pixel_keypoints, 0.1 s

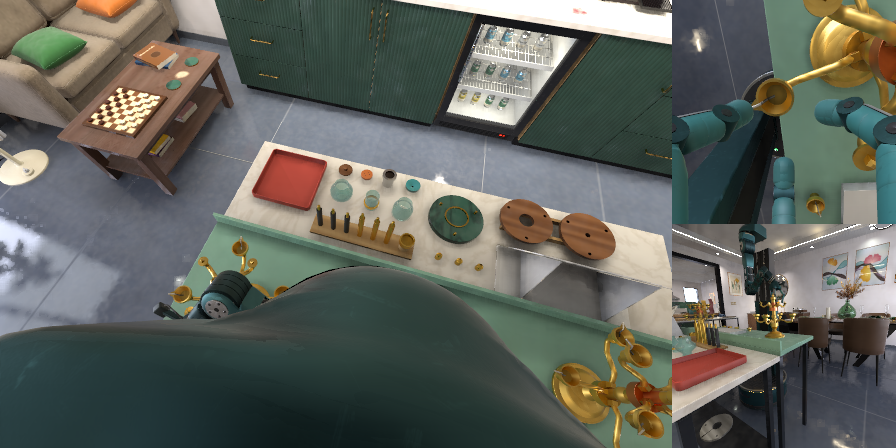R -272 259 660, -15 46 87, 80 -46 38, 55, tips 0 -36 152, 31 18 153, -31 18 153. Base. Camera 1719, 0 -46 -89

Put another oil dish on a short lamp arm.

R381636467374662473403637472t500501500i500500500m500500500 B500500500
